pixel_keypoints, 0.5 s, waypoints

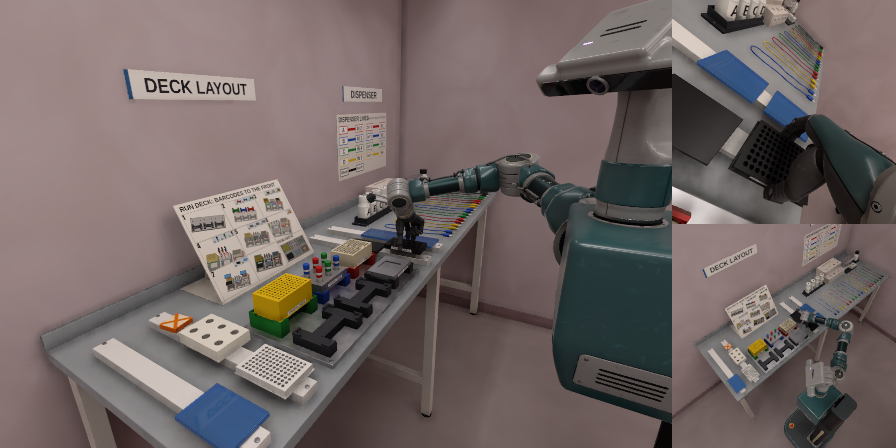R 235 65 1182, 3 95 31, 54 -28 80, 76, tips 15 0 124, 24 90 125, 6 91 125, -10 41 61, -21 40 55. Base. Camera 489, -4 -95 -30

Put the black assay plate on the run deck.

R569468494563525500573514490t502521500i499488500m500491499r500502496l500501498 B500500500
